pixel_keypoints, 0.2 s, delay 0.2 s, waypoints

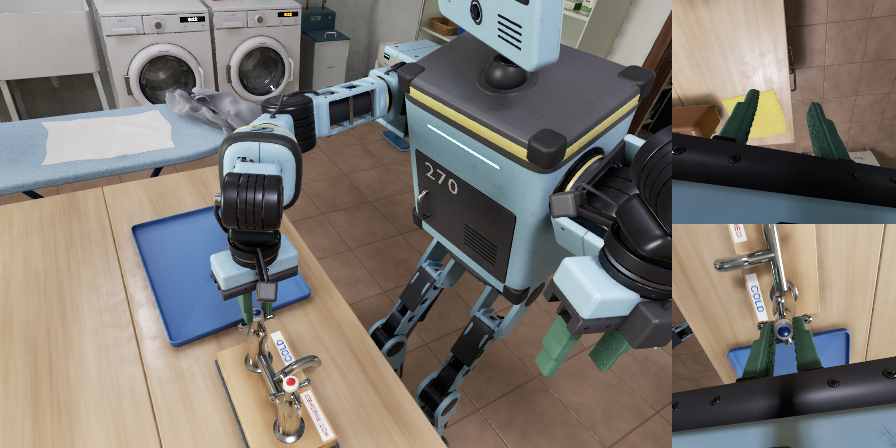R -121 133 670, -9 77 63, -85 26 -45, 20. L 239 134 434, -9 78 61, 98 -3 19, 52. Base. Camera 1563, 9 -77 -63

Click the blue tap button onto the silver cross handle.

R418544503429625499410635504 L798571497768694498704704499 B500500500
